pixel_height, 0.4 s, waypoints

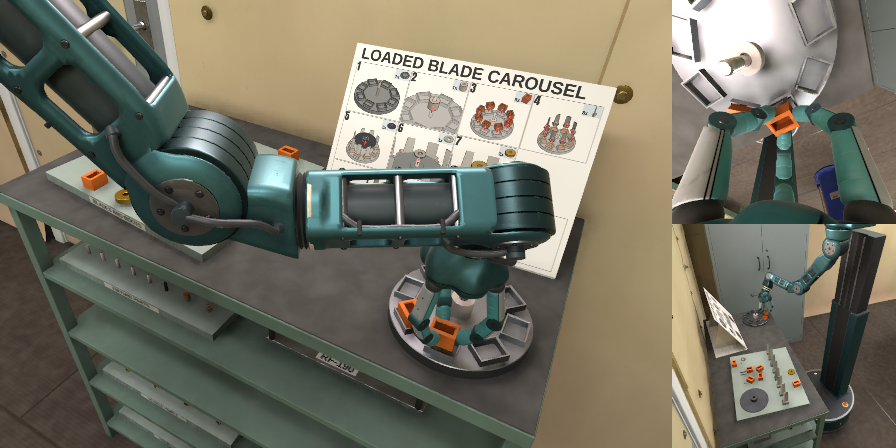R 156 464 417, 0 100 0, 3 0 -100, 25, tips 0 -21 152, 17 10 152, -19 11 152. Base. Camera 523, 2 59 80, 100 -4 0

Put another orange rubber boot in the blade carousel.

R448332050501500499485t500513495i485492493m515489492 B500500500
